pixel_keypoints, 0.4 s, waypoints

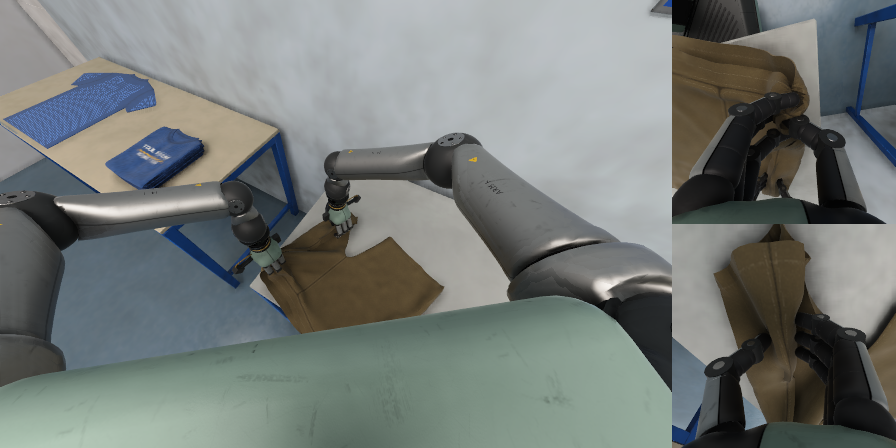R 4 11 861, 0 53 85, 62 67 -41, 26, tips 0 -24 145, 23 20 147, 0 20 147, -23 20 147. L -202 129 722, 0 53 85, -69 -62 39, 0, tips 0 4 143, 23 7 141, 0 -13 148, -23 8 143. Base. Head -8 58. Camera 1570, 0 -53 -85

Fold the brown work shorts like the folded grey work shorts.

R500476500497499497503507503t500507500i500492500m500492500r500492500 L427534500434553502440563497t500476484i500502498m500523490r500507496 B500500500
